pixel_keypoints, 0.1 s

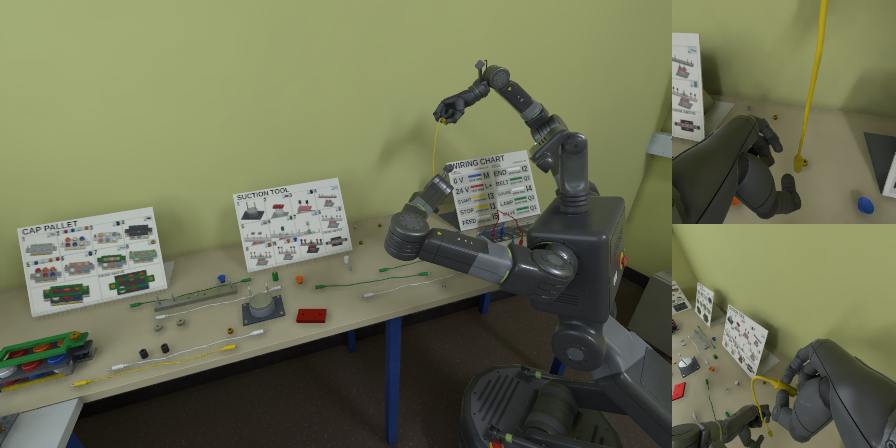R 377 -351 1156, -40 92 -4, -72 -28 64, 1, tips 17 34 107, 19 56 107, 7 45 62, -10 43 56, -22 42 51. L 344 -52 1250, 45 52 73, 72 27 -64, 18, tips 17 -24 106, 17 -70 108, 6 -44 75, -10 -40 66, -21 -39 59. Base. Camera 1496, -6 -89 -46

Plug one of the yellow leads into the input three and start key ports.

R618304500607351503604350497t501504498i500496498m500500500r500500500l501500500 L582450503596480500585475505t500500500i500500500m500500500r500500500l500500500 B500500500
